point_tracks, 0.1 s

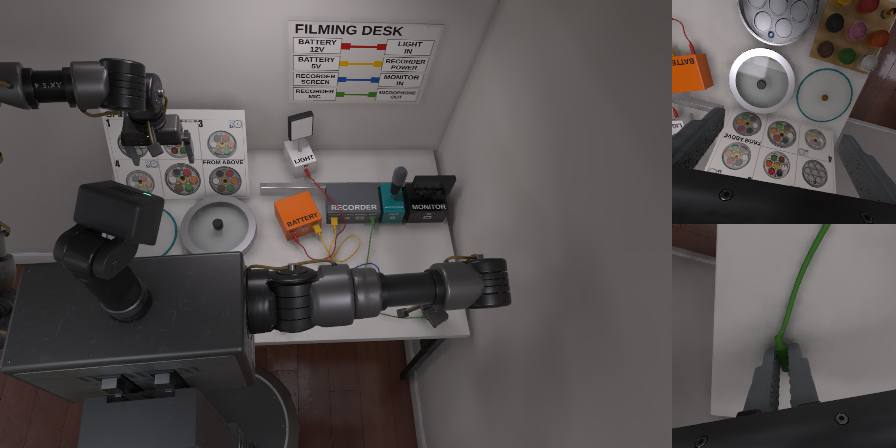R 275 271 1448, 10 40 91, -52 -76 39, 11. L -392 -149 1097, -8 49 87, -99 6 -12, 110. Base. Camera 1381, 8 -49 -87
0: (429.4, 303.3, 1.338)
1: (429.5, 317.3, 1.442)
2: (423.4, 308.9, 1.454)
10: (149.4, 121.7, 0.993)
11: (133.1, 158.6, 1.089)
12: (192.2, 156.2, 1.104)
base: (0.000, 0.000, 0.000)

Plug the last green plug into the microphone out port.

0: (430.1, 301.1, 1.332)
1: (429.0, 313.6, 1.437)
2: (424.8, 308.1, 1.445)
